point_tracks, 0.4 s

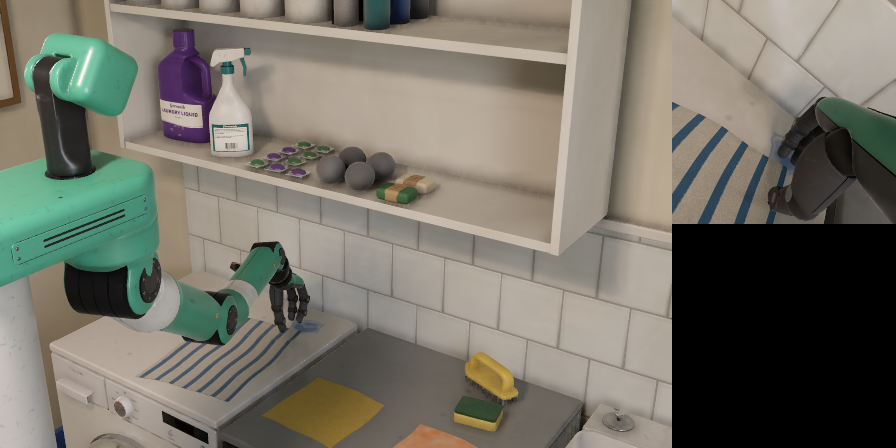R -125 250 2234, 1 93 37, 44 -34 83, 42, tips 21 27 153, 30 89 155, 5 89 154. Camera 1124, -1 -93 -38
0: (285.7, 277.1, 2.190)
1: (281.5, 323.8, 2.209)
2: (293.0, 313.6, 2.260)
3: (0.021, 0.027, 0.153)
4: (0.030, 0.089, 0.155)
5: (0.005, 0.089, 0.154)

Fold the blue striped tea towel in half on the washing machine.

0: (285.2, 286.0, 2.200)
1: (281.0, 332.5, 2.219)
2: (292.6, 321.9, 2.271)
3: (0.022, 0.027, 0.153)
